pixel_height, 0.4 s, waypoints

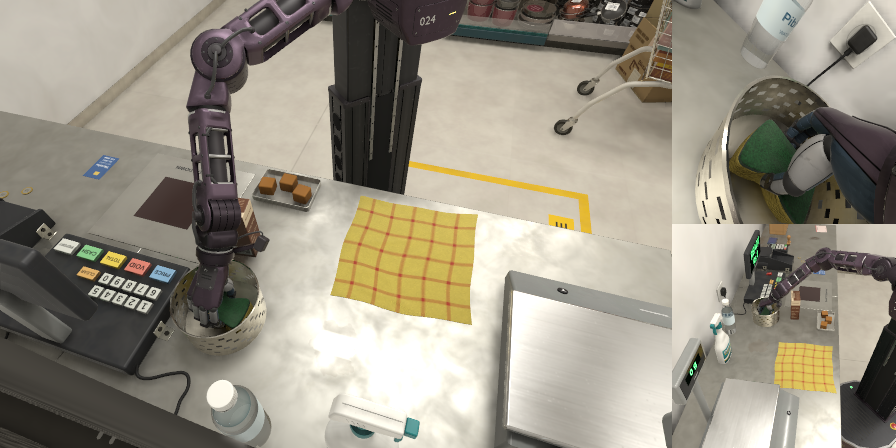R -236 688 337, 0 100 0, -31 0 -95, 36, tips 15 12 105, 17 62 105, 3 60 105, -11 57 103, -23 57 92. Camera 717, -2 78 62, 100 3 0

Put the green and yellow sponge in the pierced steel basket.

R223310029500500500532t498484500i500520501m500521501r501525499l498525497
